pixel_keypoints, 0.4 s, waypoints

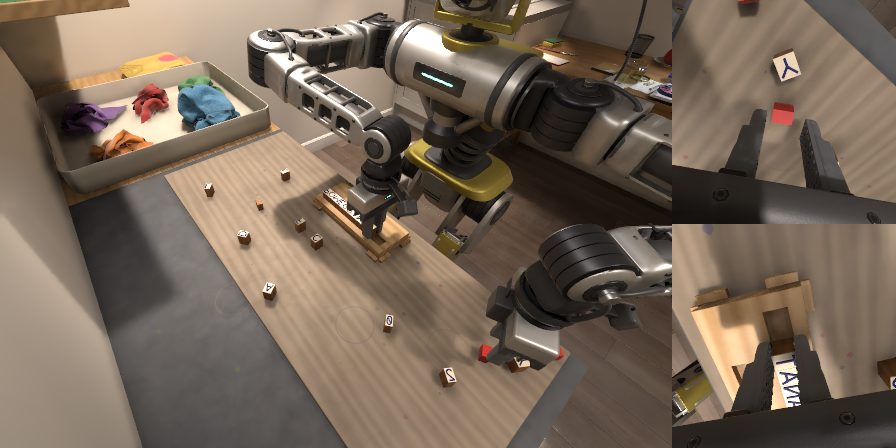R 75 10 627, -1 68 73, -78 45 -44, 19. L 242 180 453, -2 68 73, -45 65 -61, 31. Base. Camera 513, 2 -68 -73

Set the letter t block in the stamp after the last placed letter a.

R541437503538501496530507509 L700620500 B500500500
